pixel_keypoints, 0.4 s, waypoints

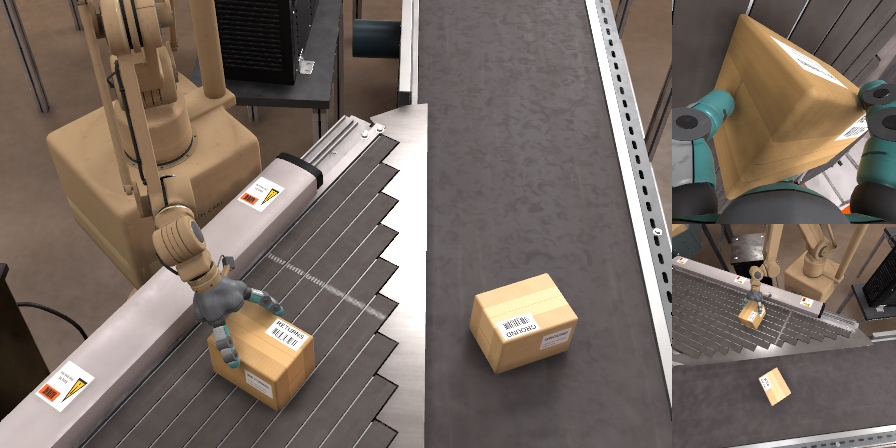R -176 200 1594, 45 78 43, 70 -1 -71, 118, tips 0 -58 123, 65 38 120, -66 38 120. Camera 1417, -1 -66 -75

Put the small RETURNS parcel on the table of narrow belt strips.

R372586500385655498427663504t500499500i500500501m500500501
